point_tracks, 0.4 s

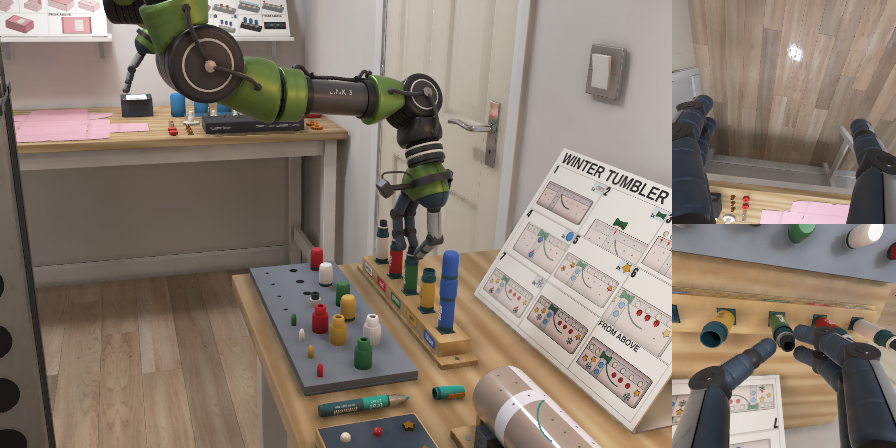R 129 37 1160, -11 87 48, -47 -47 75, 16, tips 0 -16 144, 12 17 146, -12 16 146. L -477 -364 1859, -2 94 33, -93 10 -35, 126, tips 0 75 145, 12 -74 147, -12 -74 147. Base. Camera 519, 2 -94 -33
0: (425.5, 179.9, 1.102)
1: (419.3, 250.7, 1.146)
2: (407.3, 240.0, 1.173)
3: (0.000, -0.016, 0.144)
4: (0.012, 0.017, 0.146)
5: (-0.012, 0.016, 0.146)
10: (151.8, 38.9, 1.820)
11: (126.1, 86.5, 1.834)
12: (182.5, 84.8, 1.884)
13: (0.000, 0.075, 0.145)
14: (0.012, -0.074, 0.147)
15: (-0.012, -0.074, 0.147)
base: (0.000, 0.000, 0.000)

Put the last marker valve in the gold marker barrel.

0: (425.8, 176.5, 1.100)
1: (420.7, 248.4, 1.142)
2: (406.6, 235.9, 1.173)
3: (0.000, -0.019, 0.145)
4: (0.012, 0.020, 0.146)
5: (-0.012, 0.020, 0.146)
10: (151.7, 39.0, 1.820)
11: (126.1, 86.5, 1.834)
12: (182.5, 84.8, 1.884)
